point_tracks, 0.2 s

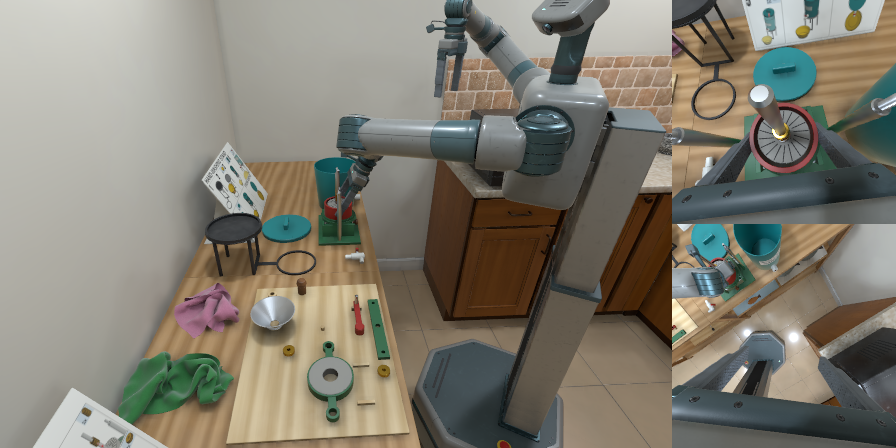R 395 -477 1305, 1 86 51, 63 -40 66, 128. L 9 -67 1416, -49 76 43, -4 -51 86, 107. Base. Camera 771, -1 -86 -51
0: (450.7, 52.6, 1.243)
1: (436.4, 92.9, 1.255)
2: (454.3, 86.3, 1.354)
10: (353.0, 180.5, 1.365)
11: (336.5, 198.3, 1.471)
12: (338.1, 213.6, 1.361)
base: (0.000, 0.000, 0.000)

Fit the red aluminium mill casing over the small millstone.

0: (450.7, 52.5, 1.243)
1: (436.4, 92.9, 1.256)
2: (454.3, 86.2, 1.354)
10: (352.8, 180.2, 1.365)
11: (336.4, 198.6, 1.467)
12: (337.8, 212.6, 1.366)
